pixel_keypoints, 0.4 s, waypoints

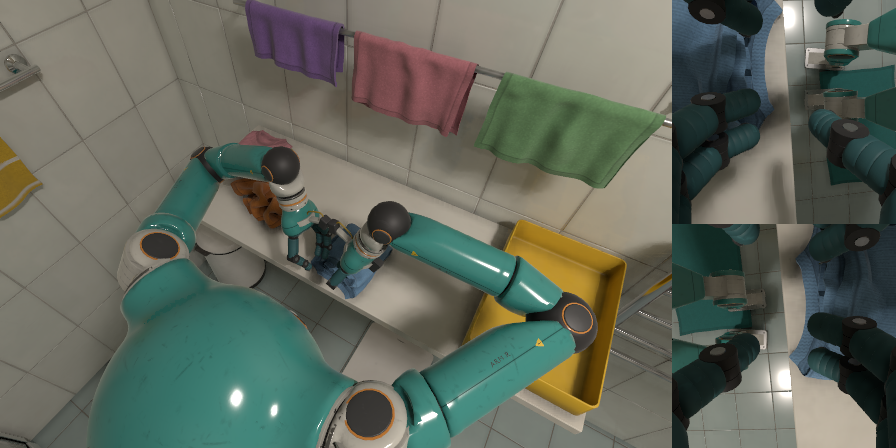R 8 108 824, -34 47 81, 57 -59 58, 28, tips 0 -23 146, 12 22 147, -12 22 147. L -49 76 853, 24 80 56, -62 56 -54, 28, tips 0 23 146, 12 -22 146, -12 -22 147. Base. Camera 1667, -2 -61 -79

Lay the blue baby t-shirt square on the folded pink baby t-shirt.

R568477602535530573544517574t500500500i500499500m500499500 L508429598506505577517494575t500499500i500501500m500501500
